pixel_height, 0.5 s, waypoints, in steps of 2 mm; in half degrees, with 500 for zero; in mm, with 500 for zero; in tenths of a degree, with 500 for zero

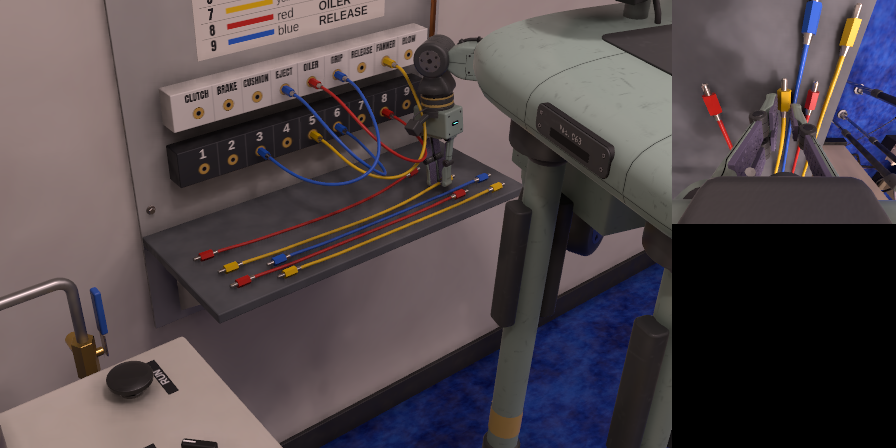R 206 802 1470, 9 99 -10, 68 -13 -72, 14. Base. Camera 1637, 0 53 85, 100 1 0

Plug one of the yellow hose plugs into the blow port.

R464169428503443504486 B500500500
